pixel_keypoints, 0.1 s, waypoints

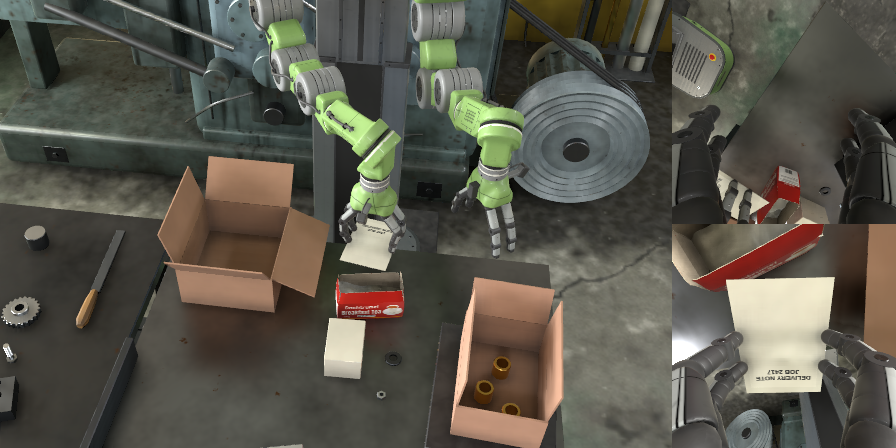R 77 27 1636, 0 72 69, -95 -22 23, 80, tips 18 -50 147, 18 46 147, -18 46 146, -18 -50 146. L 306 5 1596, 0 72 70, 45 62 -64, 126, tips 18 74 146, 18 -74 146, -18 -74 146, -18 74 147. Camera 1243, 1 -72 -69

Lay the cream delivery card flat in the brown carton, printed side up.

R520444488537517487501499490t500500500i500495500m500494500r500509500 L652439500665537500625472500t500500500i500501500m500500500r500499499
